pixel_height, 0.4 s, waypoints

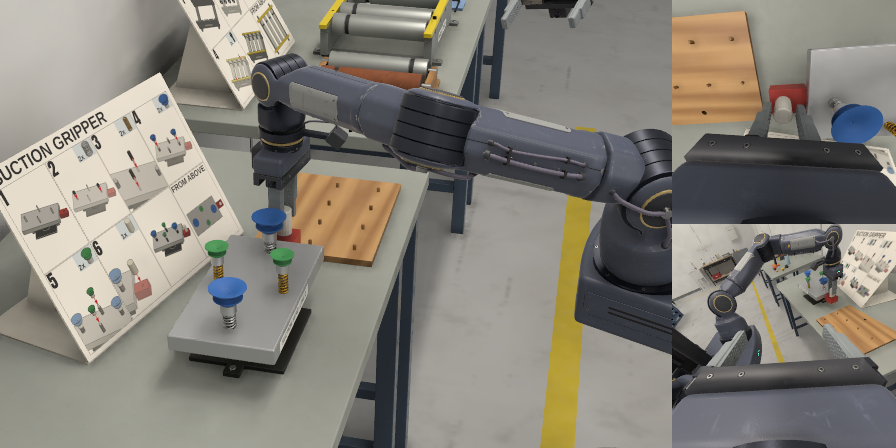R 352 631 1831, -43 27 -86, -85 20 49, 110. L -75 842 1522, 0 100 0, -37 0 -93, 35. Camera 951, 0 49 87, 100 -1 0

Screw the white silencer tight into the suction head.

R539019320500500500500 L282213109500458500500
